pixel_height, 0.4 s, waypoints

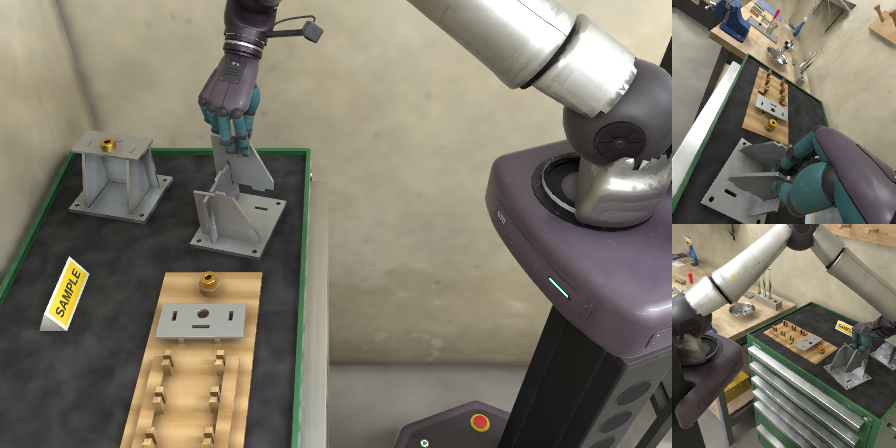R -147 581 788, -4 100 -5, -30 -6 -95, 0, tips 16 37 124, 24 50 126, 6 51 125, -10 43 56, -22 42 51. Base. Camera 720, 0 69 72, 100 0 0

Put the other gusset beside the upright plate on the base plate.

R240146137500500500500t507537480i494480490m498483489r500500500l501500501 B500500500
